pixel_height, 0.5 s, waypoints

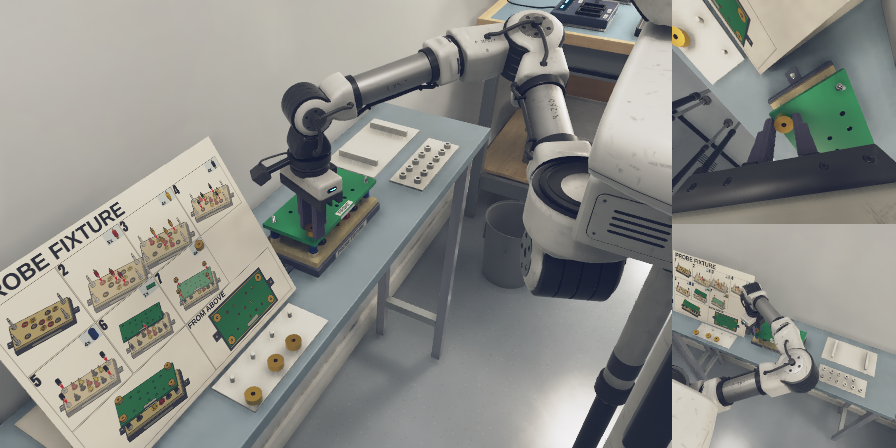R -48 619 789, 0 100 1, -64 -1 77, 25. Base. Camera 710, -1 61 79, 100 1 0

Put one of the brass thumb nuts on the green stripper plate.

R312226091499500500510 B500500500
